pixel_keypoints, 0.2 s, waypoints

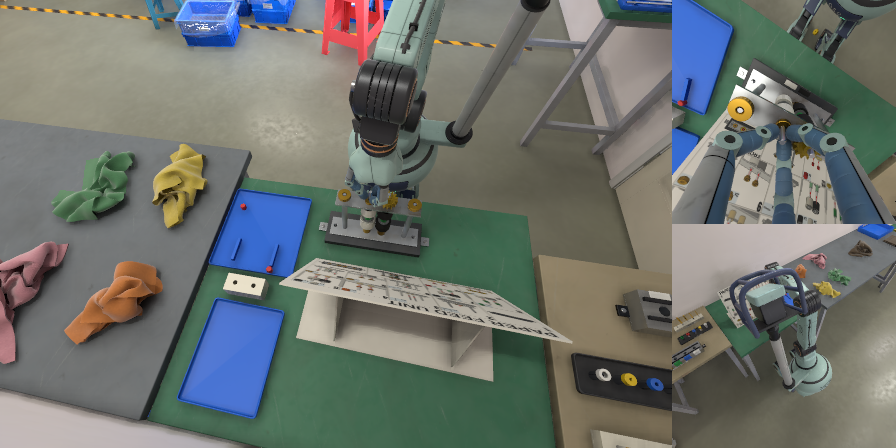R 75 -61 646, 3 48 88, 98 15 -11, 7, tips 0 -15 146, 10 6 147, -8 4 146. Base. Camera 1484, -3 -48 -88

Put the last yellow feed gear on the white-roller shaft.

R538398500526453501542457500t500499499i503502500m494503500 B500500500
